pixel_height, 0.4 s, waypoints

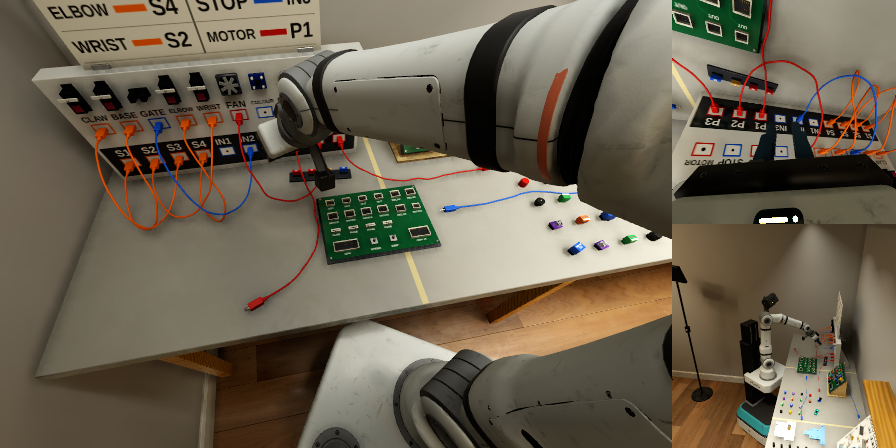R -92 347 405, -33 79 53, -84 1 -54, 22. Base. Head 21 56. Camera 498, 0 83 56, 100 0 0

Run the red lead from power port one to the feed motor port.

R275164190500448499500 B500500500 E500500
